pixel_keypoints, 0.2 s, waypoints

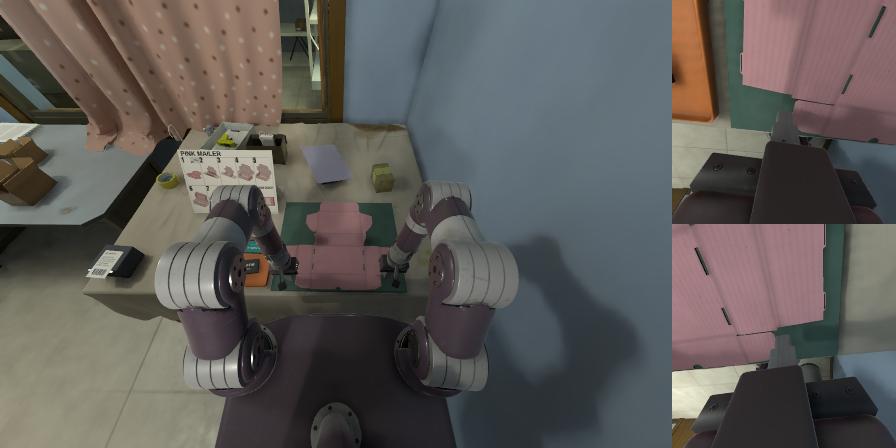R 199 198 881, -7 57 82, 100 5 6, 0. L -179 207 881, 7 58 81, 100 -3 -6, 0. Base. Head 0 54. Camera 1621, 0 -58 -81

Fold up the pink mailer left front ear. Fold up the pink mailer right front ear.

R558558500547578500552579500 L446557501456577501451577501 B500500500 E500499
